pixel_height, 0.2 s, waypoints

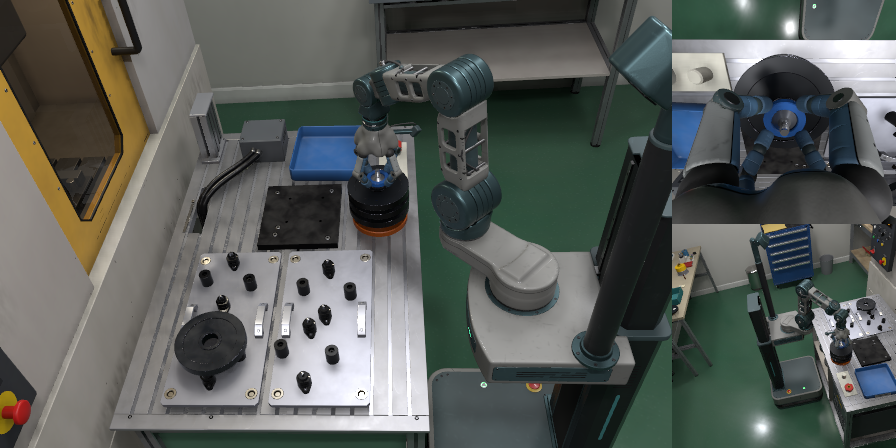R 11 1055 1236, 0 100 0, -74 0 -67, 50, tips 0 -34 157, 35 0 156, 0 36 157, -35 0 157. Base. Camera 1203, -6 70 71, 100 9 0

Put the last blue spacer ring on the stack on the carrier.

R377176142500500500485t500511497i484501494m498481493r518501493 B500500500
